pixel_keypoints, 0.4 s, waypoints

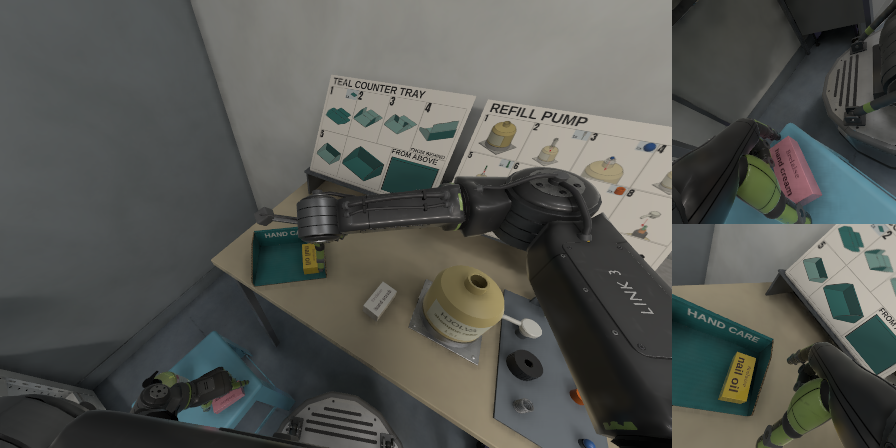R -26 54 553, -1 70 71, 15 -71 69, 72, tips 15 -12 123, 15 106 124, 7 43 73, -10 41 64, -22 39 58. L -336 529 693, 0 70 71, -84 39 -38, 71, tips 15 12 123, 15 -106 124, 6 -43 74, -10 -40 66, -22 -39 60. Base. Head 8 45. Camera 1342, 0 -71 -71

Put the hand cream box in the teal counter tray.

R543516382525595399545548401t500500501i499501500m500500500r500500502l500500501 L376742500374770497407737502t500500500i500501500m500500499r500499500l500500500 B500500500 E499500
